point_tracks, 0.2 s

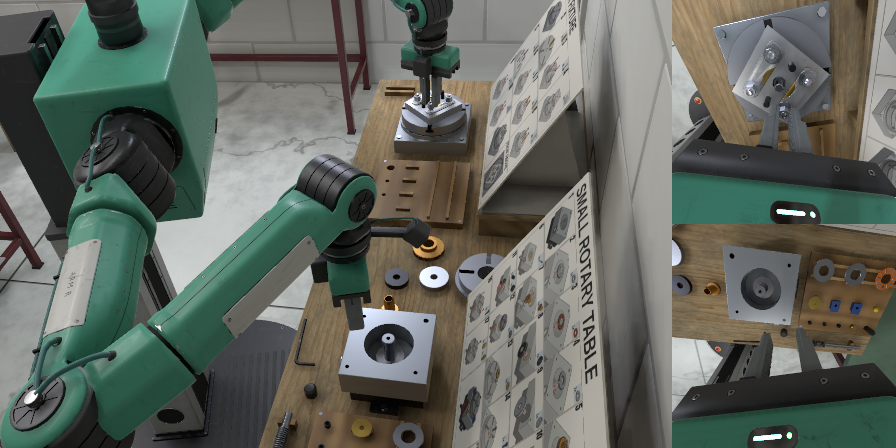R 25 116 918, 12 73 67, 7 67 -74, 30. L 201 -264 1441, 12 73 67, 83 30 -47, 12. Base. Camera 906, -12 -73 -67
0: (343.8, 245.8, 0.838)
1: (351.8, 295.5, 0.937)
2: (355.2, 323.5, 0.900)
10: (428.8, 46.6, 1.360)
11: (437.0, 99.7, 1.433)
12: (423.3, 96.4, 1.448)
base: (0.000, 0.000, 0.000)

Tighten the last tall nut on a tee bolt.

0: (344.1, 245.8, 0.838)
1: (352.0, 295.3, 0.937)
2: (355.4, 323.6, 0.900)
10: (428.5, 47.7, 1.363)
11: (432.6, 101.2, 1.435)
12: (427.5, 97.1, 1.450)
